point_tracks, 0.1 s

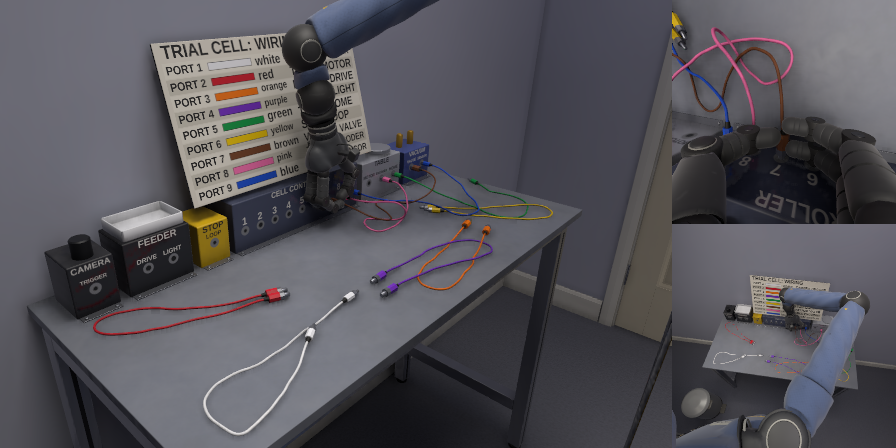R 3 -46 1221, 17 81 56, -65 52 -56, 3, tips 0 -15 159, 15 7 160, -15 13 160. Camera 505, 0 -91 -41
0: (327.2, 157.0, 1.154)
1: (339.6, 200.5, 1.227)
2: (333.3, 205.4, 1.215)
3: (0.000, -0.015, 0.159)
4: (0.015, 0.007, 0.160)
5: (-0.015, 0.013, 0.160)

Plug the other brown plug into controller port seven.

0: (325.0, 155.7, 1.158)
1: (337.0, 199.3, 1.231)
2: (331.3, 203.7, 1.220)
3: (0.000, 0.001, 0.148)
4: (0.015, -0.007, 0.151)
5: (-0.015, -0.002, 0.152)
